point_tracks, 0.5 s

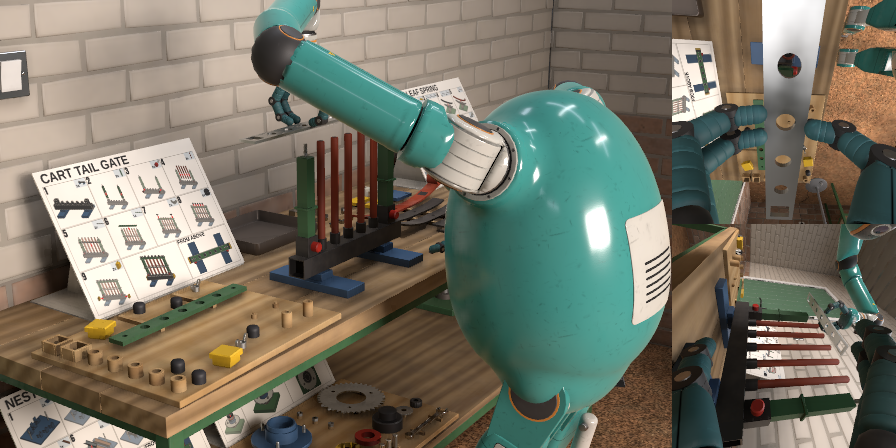R 234 -15 2076, -75 -3 -66, 28 -92 -28, 126, tips 0 -75 146, 12 74 147, -12 74 147. L -65 -188 1869, 1 96 28, 82 16 -56, 31, tips 0 26 130, 12 -22 131, -12 -22 131. Base. Camera 1523, -1 -96 -28
0: (481.6, 217.8, 2.155)
1: (434.4, 247.4, 2.096)
2: (455.5, 184.3, 2.055)
3: (0.000, -0.075, 0.146)
4: (0.012, 0.074, 0.147)
5: (-0.012, 0.074, 0.147)
10: (300.3, 62.1, 1.835)
11: (312.0, 126.3, 1.854)
12: (290.9, 123.7, 1.883)
13: (0.000, 0.026, 0.130)
14: (0.012, -0.022, 0.131)
15: (-0.012, -0.022, 0.131)
base: (0.000, 0.000, 0.000)

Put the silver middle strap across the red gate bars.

0: (481.7, 217.8, 2.155)
1: (434.4, 247.4, 2.097)
2: (455.5, 184.3, 2.055)
10: (326.1, 58.6, 1.899)
11: (334.0, 120.3, 1.923)
12: (319.4, 118.6, 1.943)
13: (0.000, 0.016, 0.124)
14: (0.012, -0.013, 0.128)
15: (-0.012, -0.013, 0.128)
